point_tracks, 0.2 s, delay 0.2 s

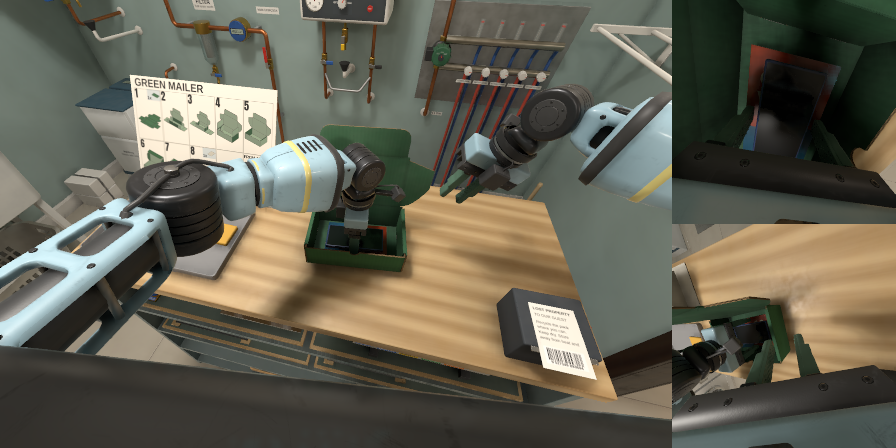R 239 -62 560, -35 46 82, 92 33 21, 29. L 47 31 675, 0 66 75, -12 74 -66, 80. Base. Head 6 49. Camera 1415, 0 -66 -75
0: (502.6, 152.9, 0.462)
1: (442.5, 188.0, 0.555)
2: (462.4, 196.5, 0.565)
10: (357.1, 200.2, 0.585)
11: (352.5, 252.2, 0.642)
12: (355.6, 220.6, 0.708)
base: (0.000, 0.000, 0.000)
head: (0.099, 0.849)

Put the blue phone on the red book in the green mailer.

0: (502.7, 152.5, 0.462)
1: (442.6, 187.6, 0.555)
2: (462.5, 196.1, 0.565)
10: (357.3, 196.4, 0.578)
11: (352.6, 249.9, 0.635)
12: (355.9, 217.3, 0.702)
